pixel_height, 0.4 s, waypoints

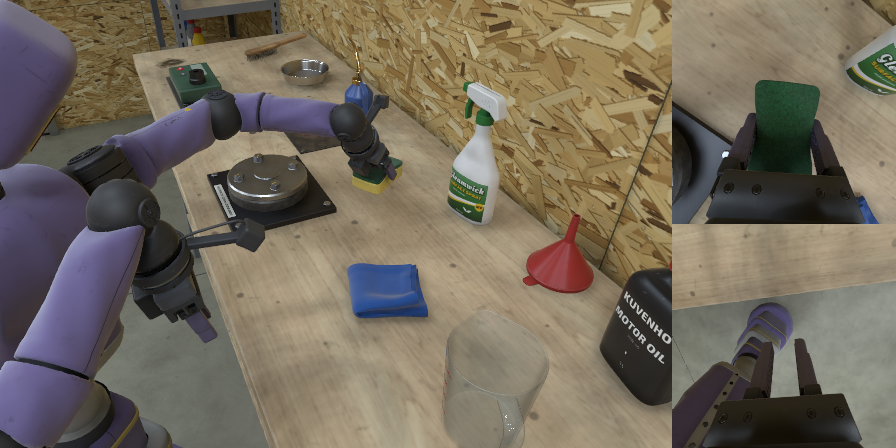R -157 465 429, 25 96 12, 40 1 -92, 22. L 80 558 921, 35 81 47, 80 0 -60, 54. Camera 659, 0 60 80, 100 1 0

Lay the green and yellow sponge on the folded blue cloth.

R202321194 L381193103500541500497
